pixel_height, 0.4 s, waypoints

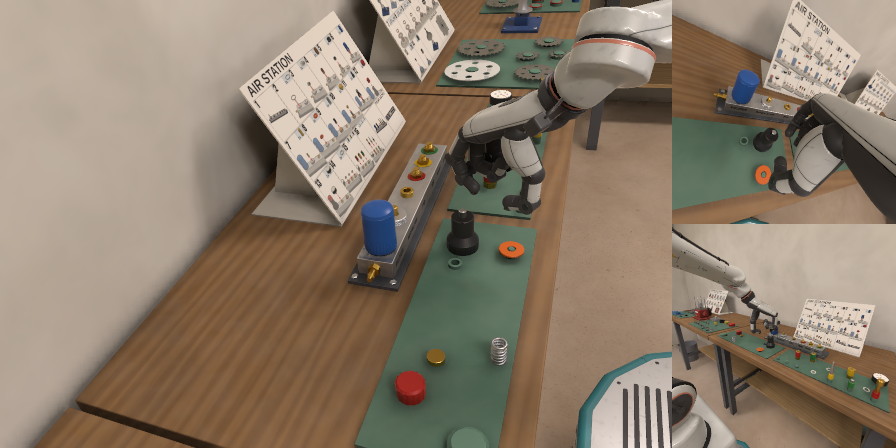R 175 503 715, -3 100 0, -63 -2 77, 27, tips 23 33 154, 24 100 157, 9 62 106, -14 57 94, -30 55 85. Base. Camera 598, -8 58 81, 99 13 0

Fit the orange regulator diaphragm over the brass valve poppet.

R513232041499512496500t500500501i500500500m500500500r500500500l500500500 B500500500
